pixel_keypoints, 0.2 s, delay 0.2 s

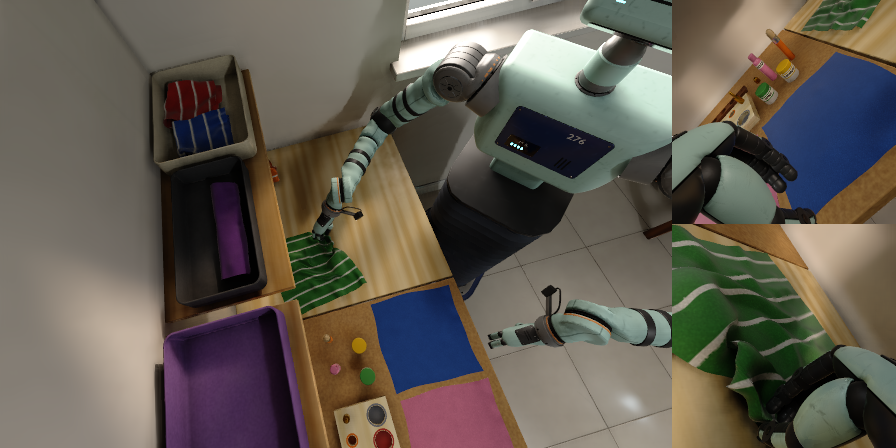R -39 38 1015, 6 40 91, -77 60 -21, 7, tips 12 29 105, 18 49 105, 3 48 105. L 416 283 757, 7 40 91, 95 -30 6, 25, tips 13 -20 104, 18 -58 105, 3 -58 105. Base. Camera 955, -7 -40 -92

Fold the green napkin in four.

R484494503490513501486518504t500508500i500492500m500492500 L686661500671660500653671500t500500500i500500500 B500500500
